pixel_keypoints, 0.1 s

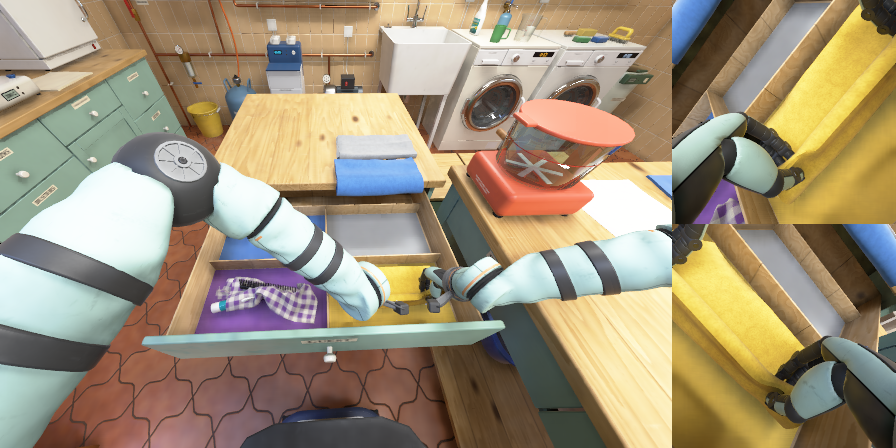R 225 176 553, 1 77 63, -10 -63 77, 8, tips 13 30 103, 18 51 104, 3 51 104. L 51 182 548, -2 78 63, -1 63 -78, 6, tips 15 -30 104, 18 -48 105, 4 -50 104. Base. Head -3 34. Camera 1241, 1 -64 -77

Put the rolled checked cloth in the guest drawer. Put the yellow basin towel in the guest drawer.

R603555499592610503588599493t500506498i500496499m500499500 L524561499520615503519604493t498494499i499503499m500500500 B500500500 E500501
